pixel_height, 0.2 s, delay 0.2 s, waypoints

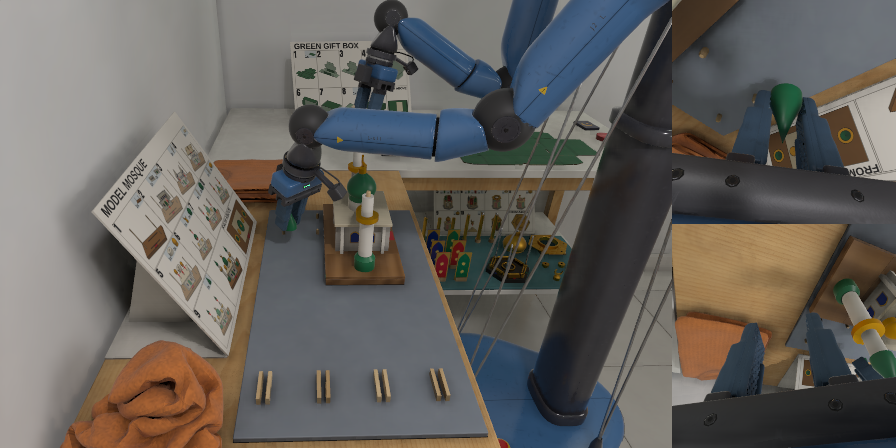R 76 363 1129, -22 97 -14, 53 0 -85, 39. L -87 495 859, -22 96 20, -69 -1 -73, 25. Base. Camera 574, 1 51 86, 100 -2 0

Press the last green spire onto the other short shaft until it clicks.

R364116211500499501500 L317197150491475488475 B500500500
